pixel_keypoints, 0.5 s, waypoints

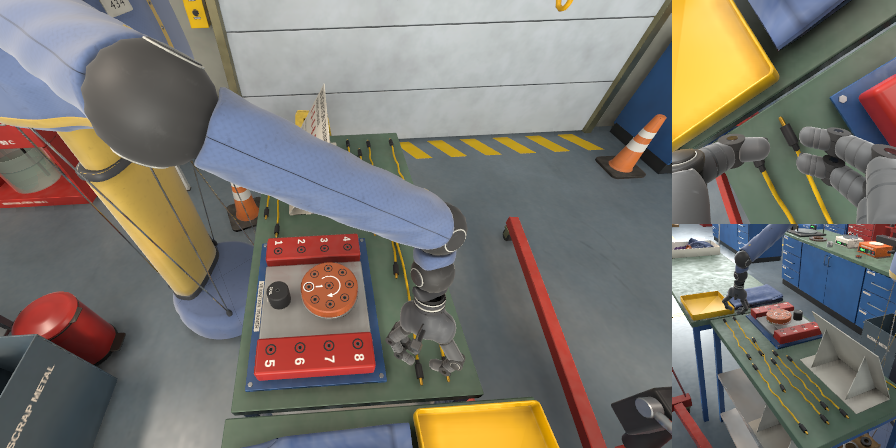R 196 311 713, 7 85 52, -83 -23 50, 28, tips 0 -26 158, 15 25 160, -15 24 160. Base. Camera 808, -1 -66 -75

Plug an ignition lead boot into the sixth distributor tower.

R590647543595705544577706509t500500500i500500500m500501500 B500501500
